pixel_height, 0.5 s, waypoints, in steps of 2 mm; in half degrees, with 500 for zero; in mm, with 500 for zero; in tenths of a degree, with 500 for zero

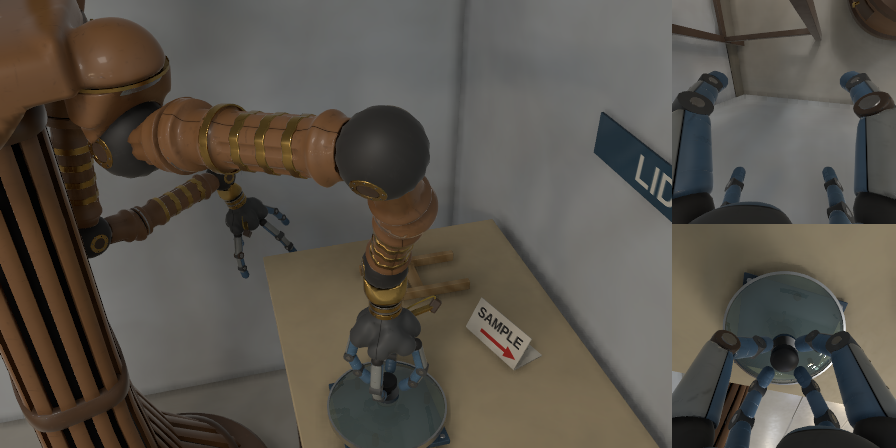R 48 1008 926, 0 100 0, -31 0 -95, 50, tips 0 -35 179, 35 0 179, 0 35 178, -35 0 179. L -271 1209 1655, 33 94 8, -51 25 -82, 195, tips 0 110 179, 110 0 179, 0 -110 179, -110 0 179. Base. Camera 1911, -3 57 82, 100 5 0

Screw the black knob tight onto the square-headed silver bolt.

R384378451500501500491t500505500i495500500m500496500r505500500 L264245351500500500500 B500500500
